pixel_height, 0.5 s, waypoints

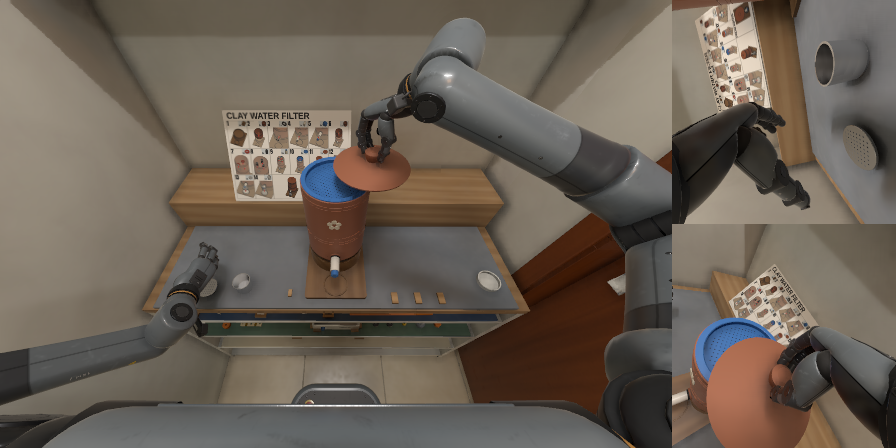R 86 284 454, -1 100 1, -56 -2 83, 29, tips 16 23 123, 26 69 124, 6 67 125, -14 42 56. L -417 596 329, -70 50 51, -52 12 -84, 96, tips 17 13 122, 29 -106 123, 6 -107 124, -18 -106 121. Base. Head 0 50. Camera 725, 0 77 64, 100 0 0

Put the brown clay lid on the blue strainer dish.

R348151436500499501485t503529491i499487496m500486494r500500500 L195267130500500499500t500500500i500500500m500499500r500500500 B500500500 E501500
